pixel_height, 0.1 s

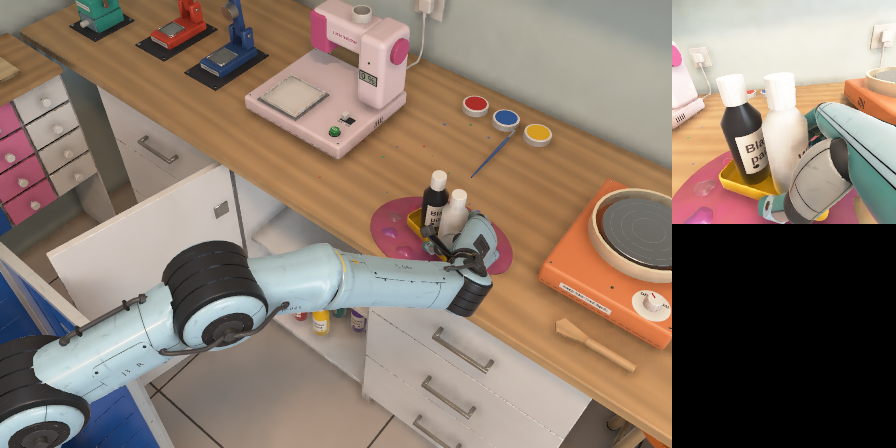R 223 980 816, -30 73 62, 79 -17 59, 65, tips 20 11 148, 25 91 149, 4 97 149, -15 95 144, -33 93 130. Camera 1365, 0 76 65, 100 0 0

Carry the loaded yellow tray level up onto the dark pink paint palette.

R446233385500500500504t499498500i500502500m500503500r500502500l500502500
